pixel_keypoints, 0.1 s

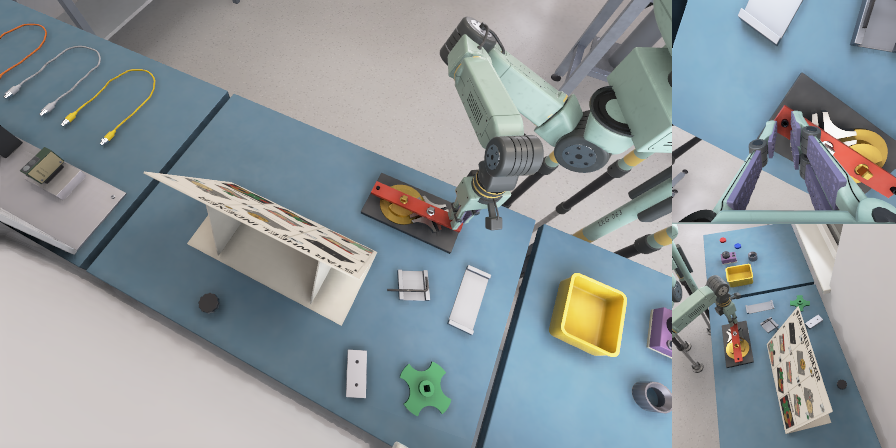R 294 -15 793, -2 40 91, -99 10 -6, 17. Base. Camera 776, 2 -40 -92

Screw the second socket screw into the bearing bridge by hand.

R643452500628485503615494496 B500500500
